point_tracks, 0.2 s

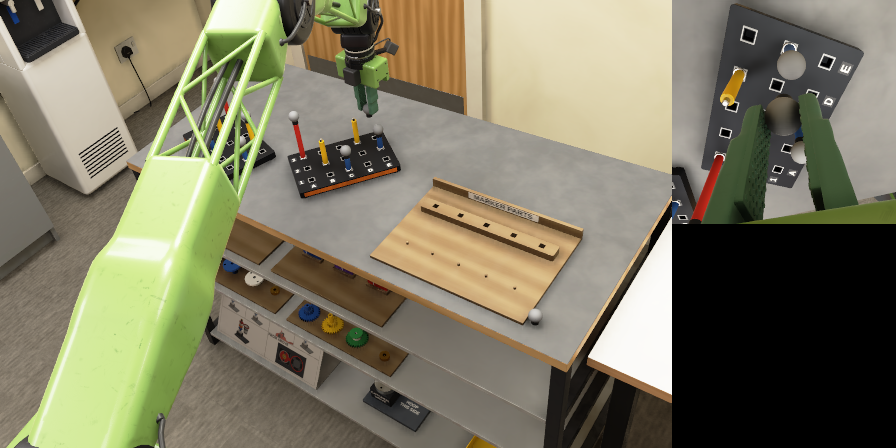R 74 -255 1587, 15 73 67, 73 38 -57, 22. Base. Camera 1034, -15 -72 -68
0: (360.8, 63.6, 1.506)
1: (360.6, 107.6, 1.599)
2: (374.7, 112.9, 1.574)
base: (0.000, 0.000, 0.000)

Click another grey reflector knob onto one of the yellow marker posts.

0: (347.0, 60.4, 1.531)
1: (350.6, 105.2, 1.618)
2: (357.8, 107.6, 1.606)
